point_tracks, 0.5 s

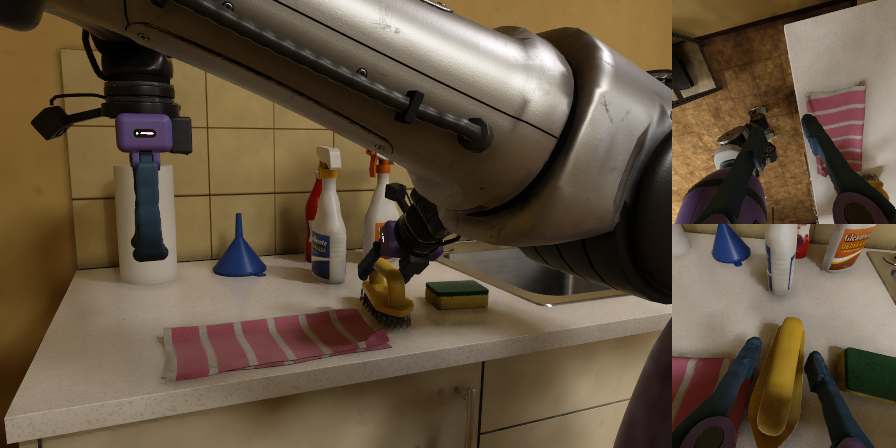R 81 77 829, -29 50 82, 96 11 26, 55. L -189 15 510, -1 99 17, -39 -16 90, 45. Camera 287, 1 -99 -17
0: (414.8, 235.1, 0.731)
1: (362.7, 268.0, 0.819)
2: (405.6, 272.1, 0.839)
10: (140.6, 116.2, 0.490)
11: (145.6, 232.1, 0.539)
12: (149.5, 244.0, 0.481)

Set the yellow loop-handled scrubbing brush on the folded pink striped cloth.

0: (414.3, 236.2, 0.734)
1: (373.9, 269.7, 0.827)
2: (394.0, 271.6, 0.837)
10: (140.6, 116.0, 0.490)
11: (145.6, 232.0, 0.540)
12: (149.4, 243.9, 0.481)
